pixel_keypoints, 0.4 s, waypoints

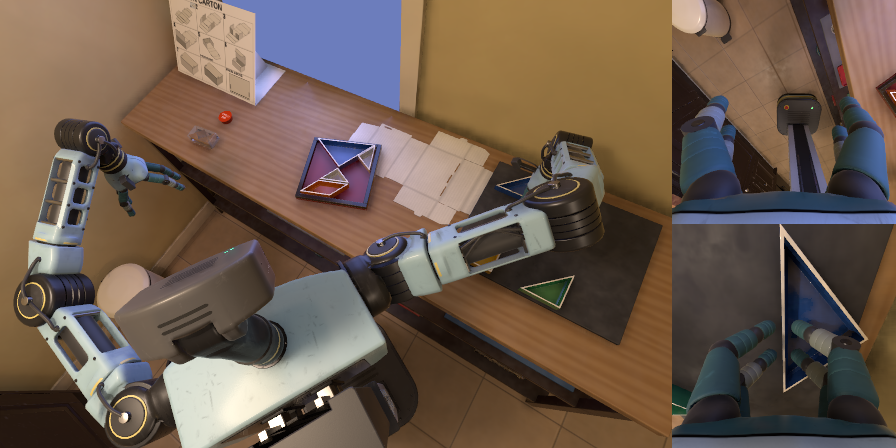R 532 -70 962, 14 41 90, 54 -79 28, 16, tips 18 -16 131, 19 16 131, -19 16 131, -19 -16 131. L -451 -75 879, 15 41 90, 87 -48 8, 112, tips 19 66 131, 19 -66 131, -19 -66 131, -19 66 131. Base. Camera 963, -15 -41 -90

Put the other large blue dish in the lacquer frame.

R709427511689471509696453511t500500500i500501500m500500500r500500500 L284413500342435500294473500 B500500500
